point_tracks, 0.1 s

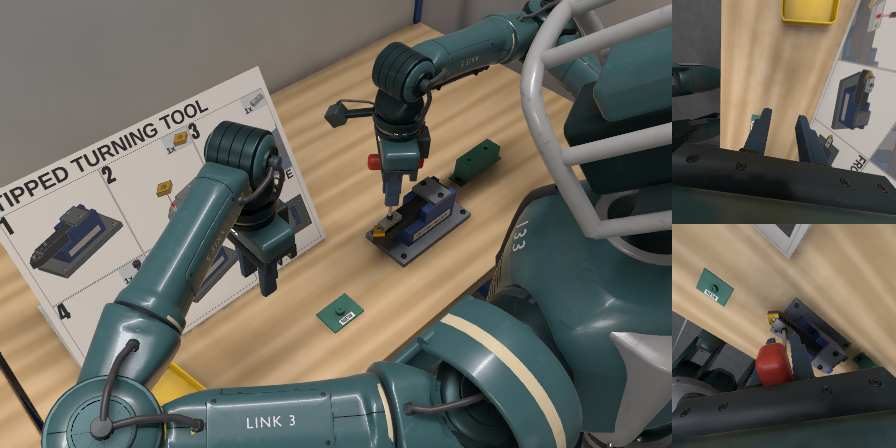R 82 -48 921, -1 68 74, -6 -74 68, 17. L -101 68 797, -1 67 74, -67 -55 49, 32. Base. Camera 785, 1 -67 -74
0: (396.4, 127.8, 0.832)
1: (391.4, 199.9, 0.908)
2: (388.5, 182.6, 0.933)
10: (248.5, 211.5, 0.708)
11: (245.4, 263.7, 0.810)
12: (269.7, 287.2, 0.784)
base: (0.000, 0.000, 0.000)

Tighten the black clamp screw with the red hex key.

0: (396.4, 127.8, 0.832)
1: (390.8, 195.9, 0.914)
2: (389.2, 186.5, 0.927)
10: (248.6, 211.6, 0.708)
11: (245.4, 263.8, 0.810)
12: (269.7, 287.3, 0.784)
